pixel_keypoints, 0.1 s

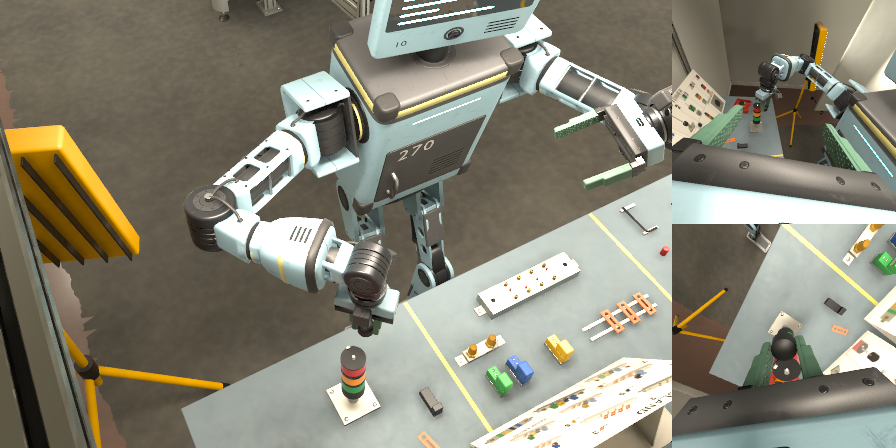R 59 198 1256, 2 59 81, 96 21 -18, 32. L 402 -113 1074, -91 36 18, -19 -78 59, 110. Base. Camera 1376, -2 -59 -80

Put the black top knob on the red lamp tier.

R527627469521673467532672475 L808356500 B500500500
